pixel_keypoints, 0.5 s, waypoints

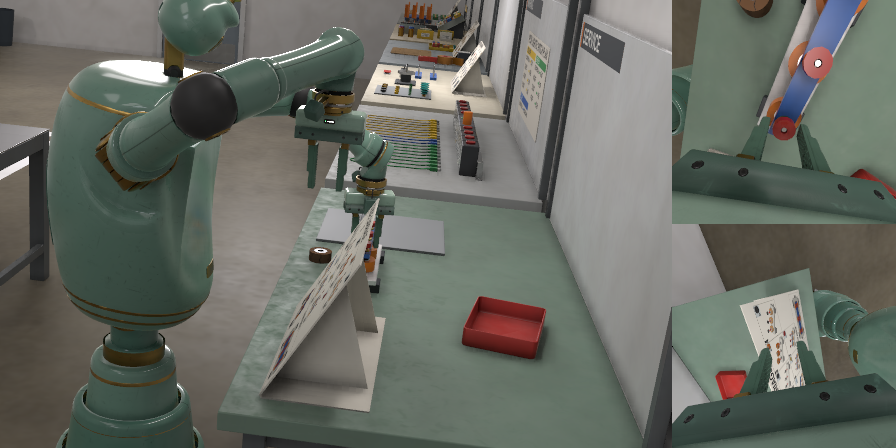R -17 -70 1545, -9 95 29, -99 -12 9, 36. L 67 41 2129, -9 95 30, 99 6 11, 39. Base. Camera 769, 9 -95 -30

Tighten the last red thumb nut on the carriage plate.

R495330500 L533450500532520511524530489 B500500500
